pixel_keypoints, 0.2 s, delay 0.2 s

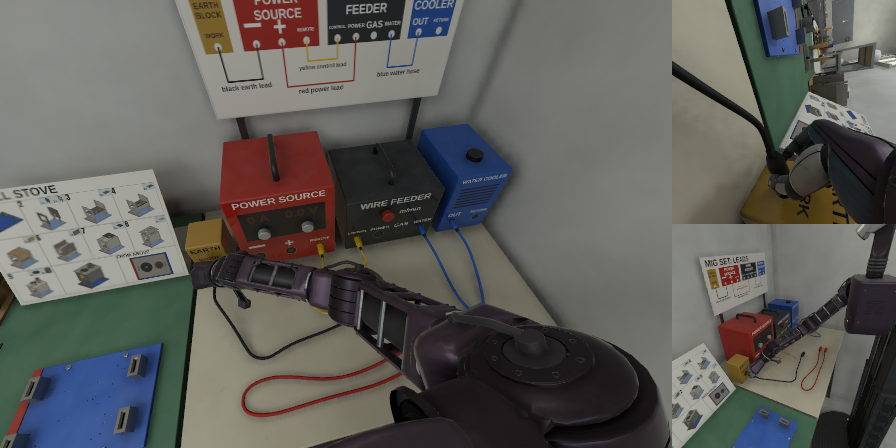R -322 139 727, -15 5 99, -97 20 -16, 9, tips 12 25 104, 13 54 105, 5 37 53, -9 36 47, -18 35 43. Base. Head -27 50. Camera 699, 0 -64 -77

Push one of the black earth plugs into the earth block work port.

R363582508382570505373573507t501518494i503482493m500500500r500499499l500500500 B500500500 E500500
